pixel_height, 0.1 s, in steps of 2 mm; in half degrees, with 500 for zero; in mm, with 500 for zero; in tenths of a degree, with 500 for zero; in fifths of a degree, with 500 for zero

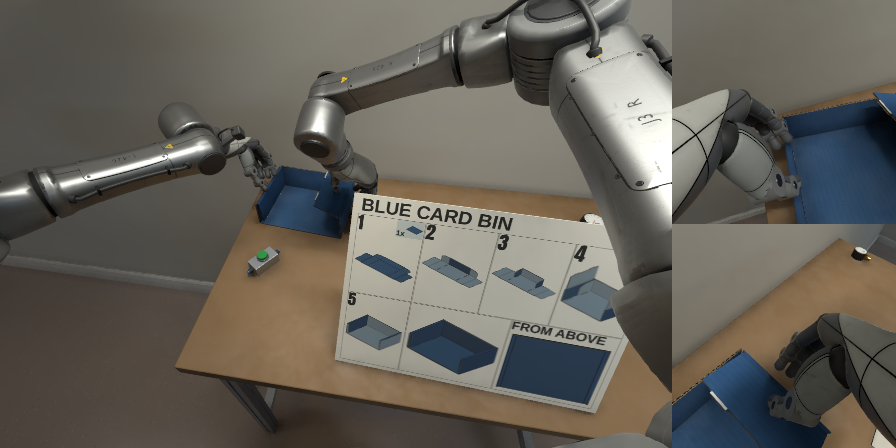R 27 478 556, -24 92 31, 97 22 12, 32, tips 15 28 133, 25 76 135, 6 76 135, -11 76 131. L -170 486 604, 40 91 -10, -9 -7 -99, 41, tips 14 -24 134, 25 -81 135, 7 -81 135, -11 -81 131. Base. Head -9 47. Camera 1407, 0 73 68, 100 0 0

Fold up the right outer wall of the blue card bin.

R346192459500502495505t499495501i500500500m500500500 L267183454500500500502t499502501i500501500m500500500r500501500 B500500500
